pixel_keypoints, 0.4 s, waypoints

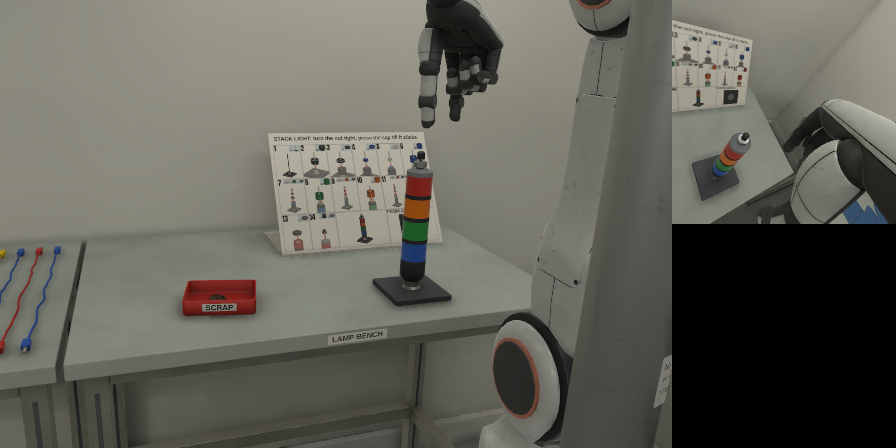R 178 -186 988, -4 95 30, 55 -23 80, 59, tips 21 11 177, 22 122 178, 9 62 106, -14 57 93, -30 56 84. Camera 461, 4 -96 -28

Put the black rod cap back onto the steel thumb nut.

R612221500595335496615330500t501500500i500500500m500500500r500499499l500500500
